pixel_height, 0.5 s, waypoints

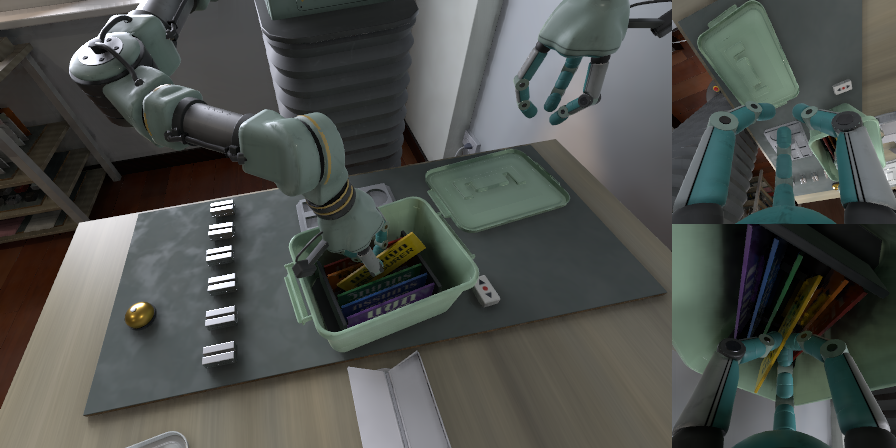R 30 450 302, 35 94 4, -27 6 96, 1, tips 0 -10 146, 7 4 144, -6 5 144. L 295 293 452, 0 100 0, 35 0 -94, 23, tips 0 20 146, 17 -10 146, -17 -10 146. Base. Camera 554, -5 76 64, 100 7 0

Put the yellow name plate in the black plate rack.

R372250123498501509499t500506497i500496499m500494499 L546108261t500500499i500500500m500500500 B500500500
